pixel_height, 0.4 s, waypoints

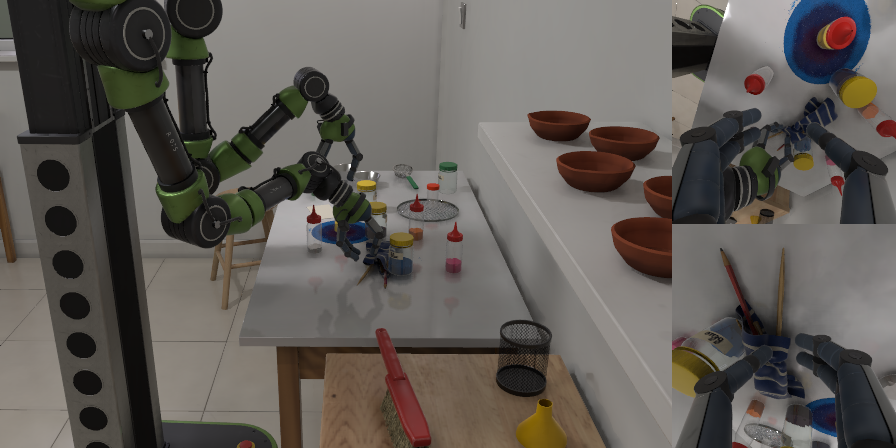R 60 682 1530, 26 96 9, -95 23 22, 25, tips 0 -22 146, 12 20 147, -12 21 147. L 0 535 1659, 0 99 -17, 88 8 46, 50, tips 0 34 145, 12 -33 147, -12 -33 146. Base. Camera 728, 0 37 93, 100 1 0

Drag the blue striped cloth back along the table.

R363251043t500501500i500499500m500500500 L337174193499499500501t500500500i500500500m500500500 B500500500
